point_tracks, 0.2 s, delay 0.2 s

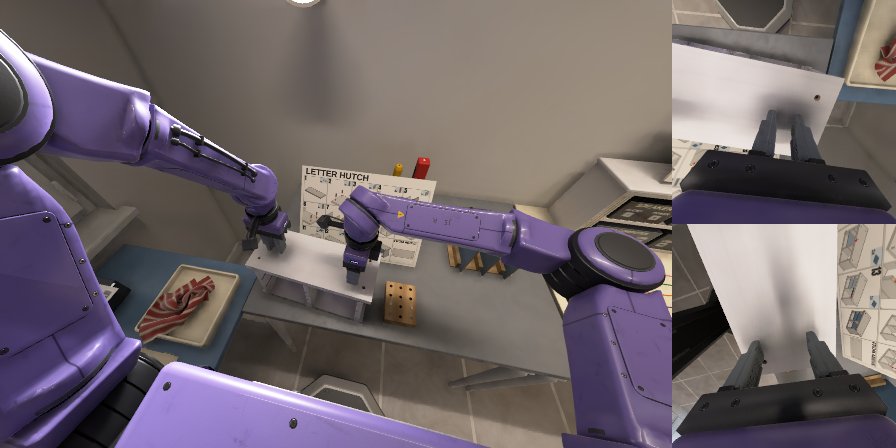R 51 110 565, 0 64 77, 29 -73 61, 61. L -161 59 606, 2 64 77, -96 -21 20, 23. Base. Head 12 50. Camera 700, 0 -64 -77
0: (359.2, 238.8, 0.472)
1: (351.1, 281.1, 0.540)
2: (358.8, 253.6, 0.589)
10: (263.9, 215.0, 0.514)
11: (268.2, 242.9, 0.610)
12: (282.7, 246.7, 0.602)
base: (0.000, 0.000, 0.000)
head: (0.211, 0.874)

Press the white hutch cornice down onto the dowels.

0: (354.0, 238.6, 0.478)
1: (346.7, 280.5, 0.545)
2: (354.7, 253.3, 0.595)
10: (265.9, 216.2, 0.518)
11: (269.2, 243.7, 0.614)
12: (283.6, 247.5, 0.606)
head: (0.210, 0.874)
